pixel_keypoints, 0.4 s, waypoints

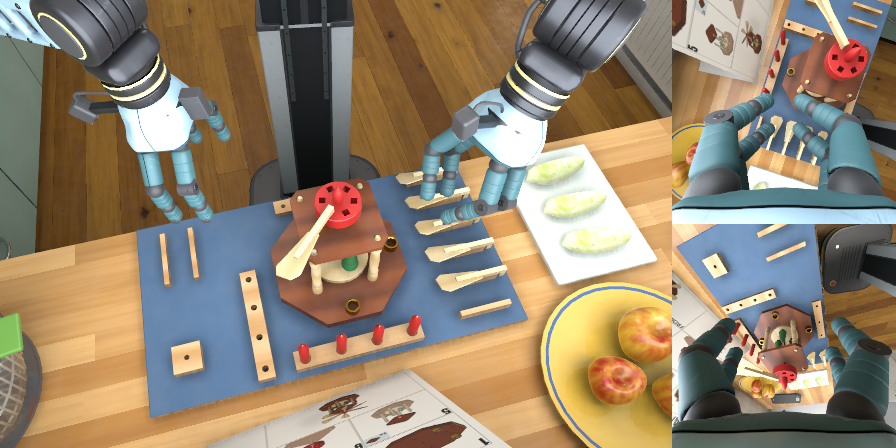R -162 -63 613, 18 51 84, 7 -86 51, 99, tips 19 -58 131, 19 58 131, -19 58 131, -19 -58 131. L 129 -27 584, -40 67 62, -53 -72 44, 20, tips 19 18 131, 19 -18 131, -19 -18 131, -19 18 131. Base. Camera 738, 0 -51 -86

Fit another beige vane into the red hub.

R315311500354481502373364498t500500500i500499500m500500500r500501500 L718461705650522693660555699i500500500m500500500r500500500
